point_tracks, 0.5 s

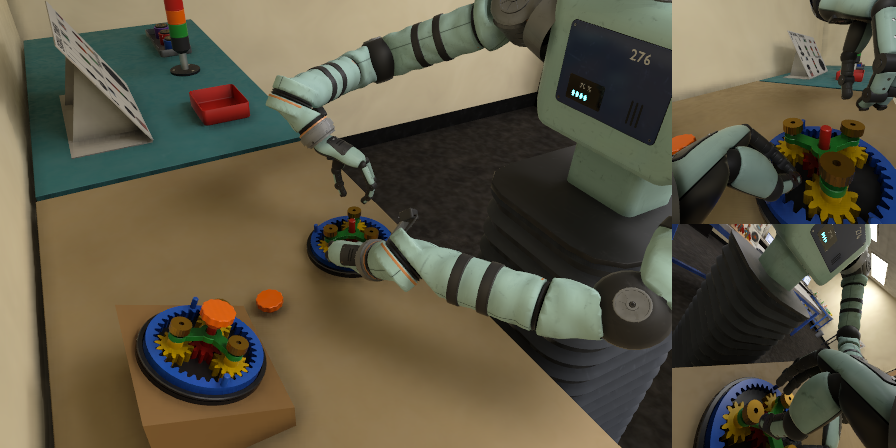R 34 -56 958, 12 84 53, 86 18 -48, 35, tips 12 16 104, 18 63 105, 3 63 106. L 23 59 937, 11 19 98, 98 13 -14, 0, tips 16 -34 103, 15 -45 105, 5 -36 62. Base. Camera 620, 0 -80 -60
0: (346.6, 130.8, 0.895)
1: (340.6, 189.9, 0.971)
2: (366.9, 194.4, 0.944)
3: (0.012, 0.016, 0.104)
4: (0.018, 0.063, 0.105)
5: (0.003, 0.063, 0.106)
10: (341.4, 246.3, 0.820)
11: (353.6, 256.6, 0.936)
12: (342.6, 255.0, 0.939)
13: (0.016, -0.034, 0.103)
14: (0.015, -0.045, 0.105)
15: (0.005, -0.036, 0.062)
base: (0.000, 0.000, 0.000)

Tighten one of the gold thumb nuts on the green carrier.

0: (344.8, 146.7, 0.898)
1: (338.6, 205.9, 0.971)
2: (367.6, 200.4, 0.971)
3: (0.013, 0.016, 0.104)
10: (341.2, 251.3, 0.826)
11: (356.1, 261.1, 0.941)
12: (341.9, 259.2, 0.945)
13: (0.010, -0.025, 0.106)
14: (0.012, -0.051, 0.107)
15: (0.006, -0.037, 0.064)
